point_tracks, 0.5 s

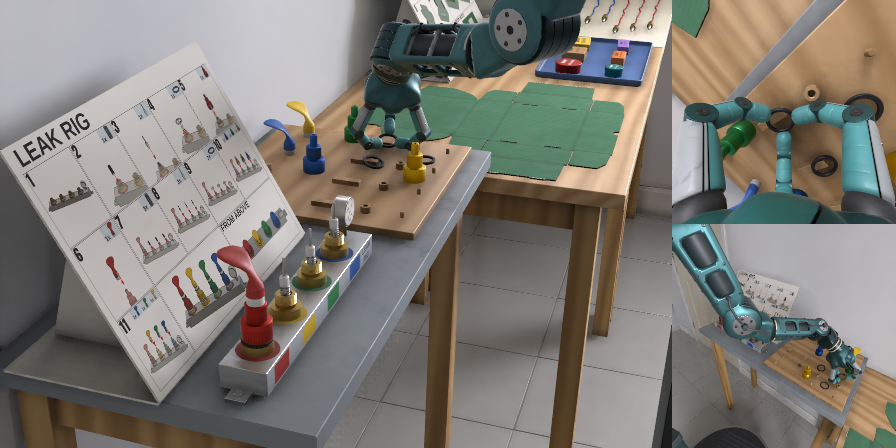R 89 -135 1663, -1 73 68, -3 68 -73, 28, tips 0 -25 136, 16 9 136, -20 12 136. Base. Camera 605, 0 -90 -43
0: (392.0, 82.9, 1.581)
1: (388.5, 133.3, 1.680)
2: (388.7, 151.4, 1.645)
3: (0.000, -0.025, 0.136)
4: (0.016, 0.009, 0.136)
5: (-0.020, 0.012, 0.136)
base: (0.000, 0.000, 0.000)

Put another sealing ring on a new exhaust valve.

0: (392.3, 72.7, 1.567)
1: (388.9, 127.0, 1.661)
2: (389.0, 139.4, 1.637)
3: (0.000, -0.023, 0.136)
4: (0.015, 0.009, 0.135)
5: (-0.017, 0.010, 0.135)
